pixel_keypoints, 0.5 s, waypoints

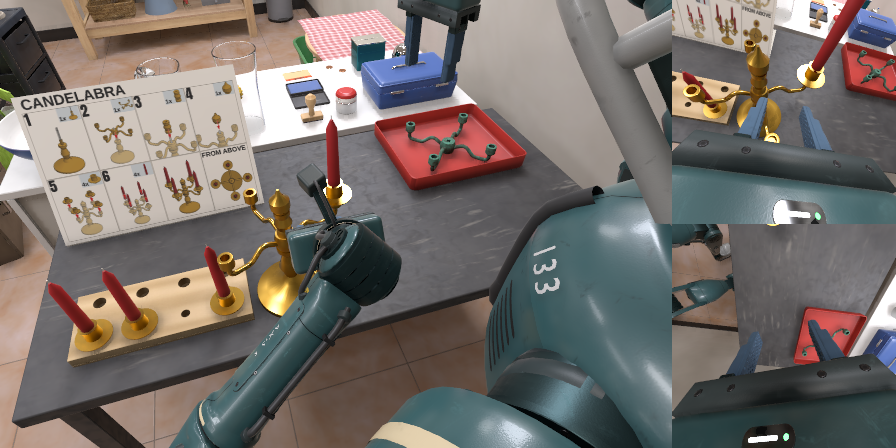R 144 -245 634, 3 70 71, -60 -55 58, 65. L -21 7 590, -21 -15 97, 96 -22 18, 46. Base. Camera 635, -3 -70 -71

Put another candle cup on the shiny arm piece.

R603137500 L350629423397575437348584447
